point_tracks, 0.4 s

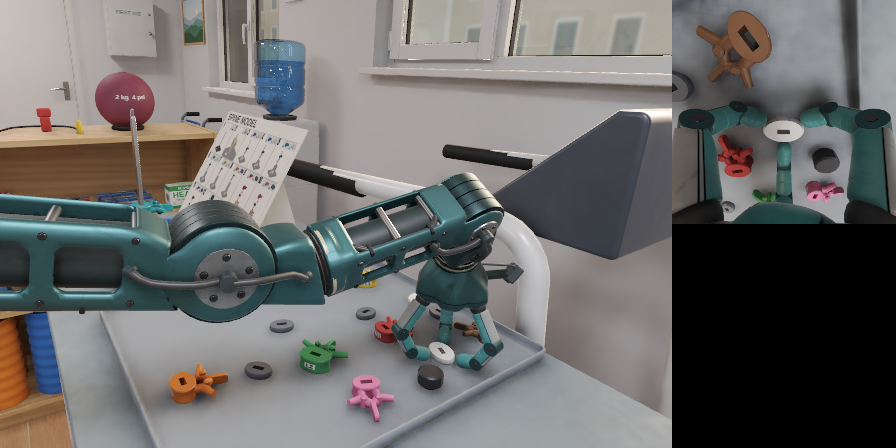R 148 184 638, -4 95 31, -25 30 -92, 43, tips 0 -30 137, 25 15 136, -26 15 136. Base. Camera 1231, 4 -95 -31
0: (452.0, 276.7, 0.600)
1: (442.5, 343.6, 0.667)
2: (440.7, 369.0, 0.609)
3: (0.000, -0.030, 0.137)
4: (0.025, 0.015, 0.136)
5: (-0.026, 0.015, 0.136)
base: (0.000, 0.000, 0.000)

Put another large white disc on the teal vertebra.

0: (451.3, 278.2, 0.601)
1: (441.6, 345.8, 0.666)
2: (440.0, 369.0, 0.613)
3: (0.000, -0.024, 0.137)
4: (0.021, 0.013, 0.136)
5: (-0.022, 0.013, 0.136)
